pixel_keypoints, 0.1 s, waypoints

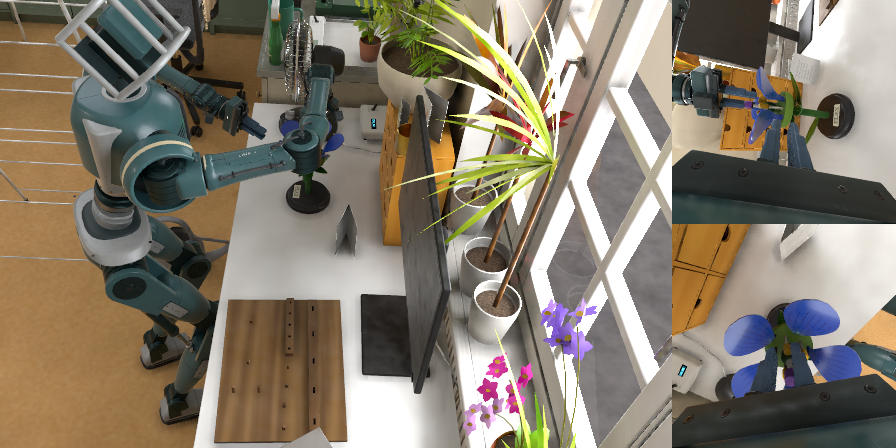R -50 -242 1813, -5 70 72, -67 51 -54, 20. L -222 -269 1883, 83 54 -13, -26 59 77, 11. Base. Camera 2111, 6 -70 -71

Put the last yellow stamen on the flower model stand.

R484295479487346480478354480 L392331500424369500426358500 B500500500
